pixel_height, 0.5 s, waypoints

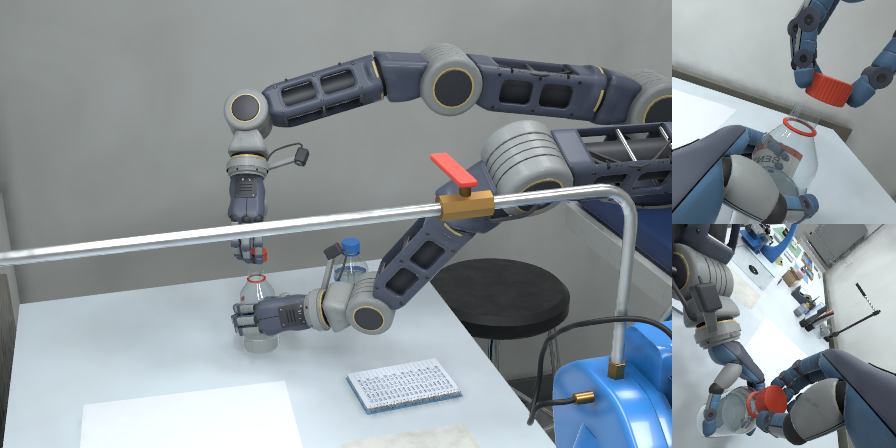R -139 622 1390, 1 100 0, -4 0 -100, 22, tips 13 21 105, 19 57 106, 3 55 105, -11 49 102. L -149 722 1396, -53 34 78, 83 1 55, 40, tips 14 -12 104, 18 -65 105, 4 -66 105, -10 -69 102. Camera 787, -1 38 92, 100 2 0

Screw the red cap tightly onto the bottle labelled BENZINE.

R253256159500500500485t502517496i499489497m501496498r500501500 L253308061500500499485t497485498i499508499m500505499r500503500
